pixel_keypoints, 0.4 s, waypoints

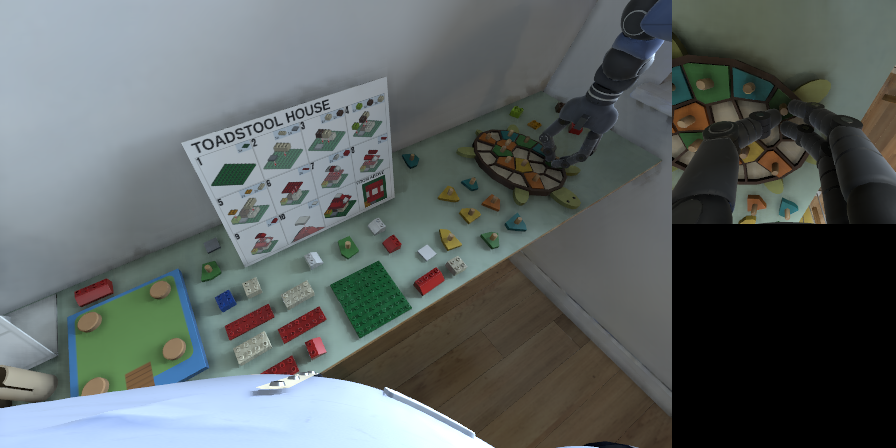R 614 -183 817, 6 58 81, 70 56 -45, 3, tips 0 -15 176, 15 14 179, -15 6 176. Base. Camera 611, -1 -58 -82

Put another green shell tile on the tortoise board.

R745344501711395506726406495t500490501i500505500m500512501 B500500500
